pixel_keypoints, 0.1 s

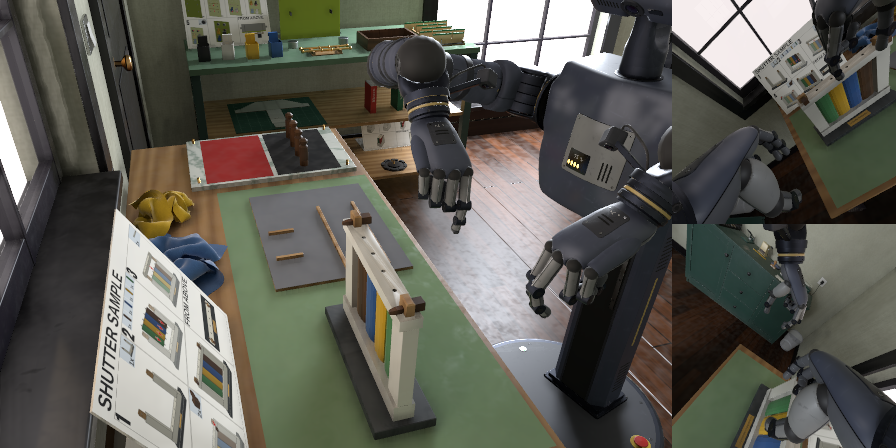R 162 -18 828, 0 86 51, 25 49 -83, 39, tips 15 9 124, 15 84 125, 6 44 74, -10 40 66, -21 39 59. L 284 93 696, 0 85 53, 96 -14 22, 50, tips 15 -14 124, 24 -79 126, 7 -79 125, -10 -40 65, -21 -39 59. Base. Camera 718, 0 -85 -52

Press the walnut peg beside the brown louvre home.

R600363541585458540601487538t500500500i500500500m500500499r500500500l500501500 L748486501751602501699617500t500500500i500500500m500500500r500500499l501500499
